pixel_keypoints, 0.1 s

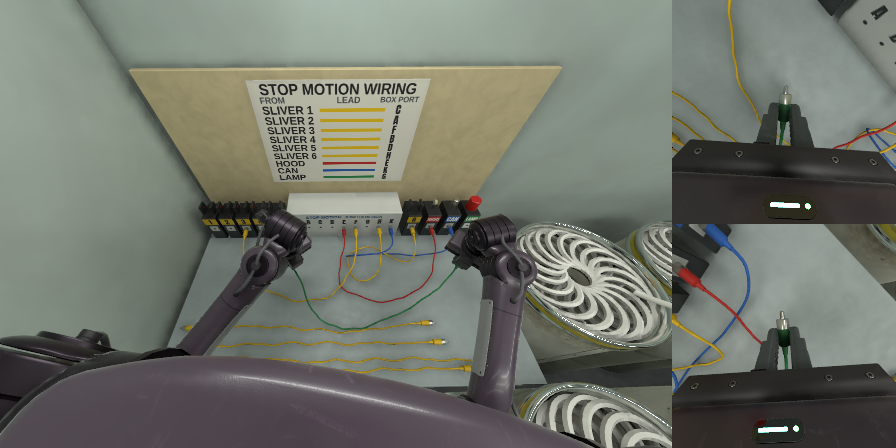R 358 111 647, 18 44 88, 73 54 -42, 13. L -132 104 621, -17 44 88, 77 -50 40, 13. Base. Head 10 52. Camera 680, 0 -61 -79

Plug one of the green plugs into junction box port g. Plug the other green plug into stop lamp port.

R641529514621548509628554518 L464528513467548508461553518
